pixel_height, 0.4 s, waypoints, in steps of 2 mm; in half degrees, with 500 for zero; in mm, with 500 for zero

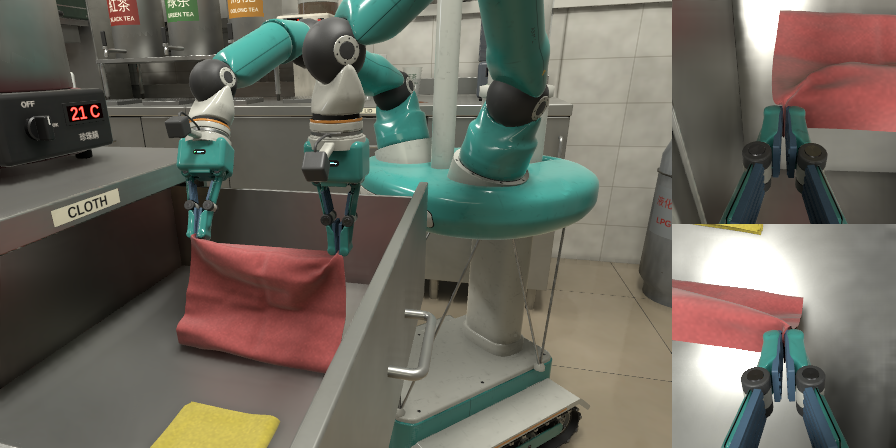R -205 216 622, -6 86 -52, -99 0 10, 1. L -1 215 553, 0 100 0, -96 0 28, 2. Camera 990, -1 32 95, 100 3 0

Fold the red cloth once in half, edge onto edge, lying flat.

R220254358524499494499 L350268358500495501498
